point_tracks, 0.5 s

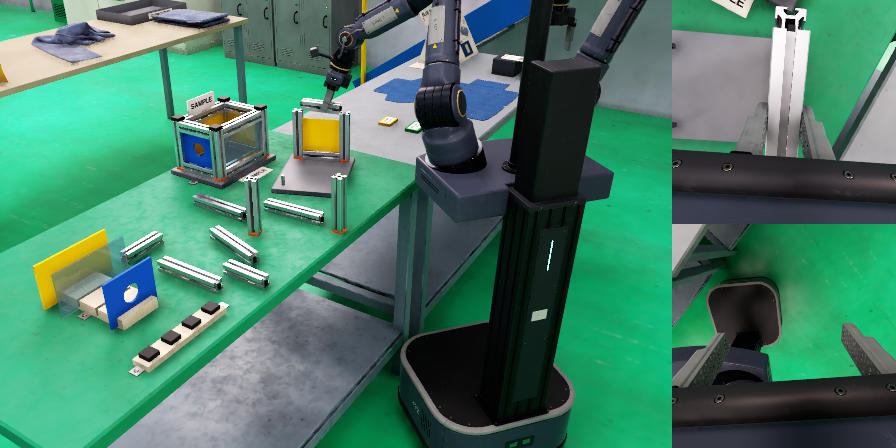R 664 -546 2082, 0 87 48, 95 -15 26, 110. L -31 -369 2079, -33 79 51, 19 -48 86, 30. Base. Camera 888, 0 -87 -49
0: (555.4, 6.9, 2.024)
1: (530.9, 48.4, 2.065)
2: (567.4, 45.2, 2.099)
10: (338.0, 68.4, 2.018)
11: (326.6, 101.1, 2.100)
12: (323.4, 106.3, 2.058)
base: (0.000, 0.000, 0.000)

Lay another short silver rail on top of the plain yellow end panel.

0: (555.3, 6.9, 2.024)
1: (530.8, 48.4, 2.065)
2: (567.4, 45.1, 2.099)
10: (336.7, 72.5, 2.025)
11: (326.8, 106.1, 2.103)
12: (324.3, 110.3, 2.069)
